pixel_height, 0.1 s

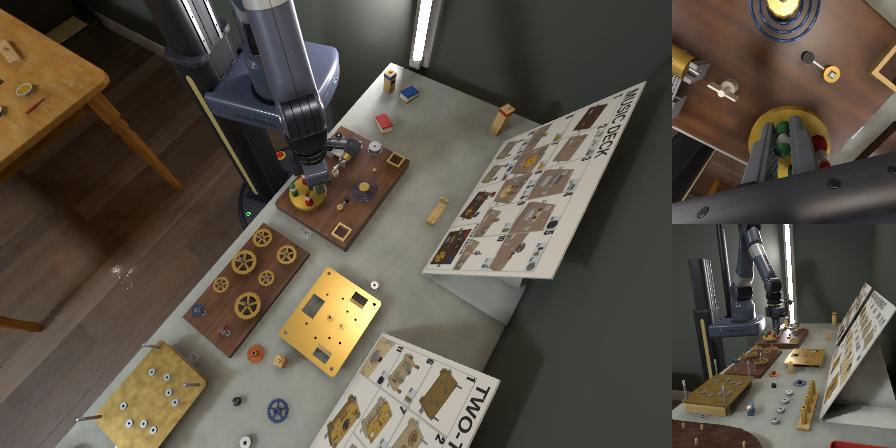R -90 650 404, 0 100 0, 25 0 -97, 14. Base. Camera 720, -7 90 42, 100 8 0

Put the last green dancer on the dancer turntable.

R318185064500500500494 B500500500
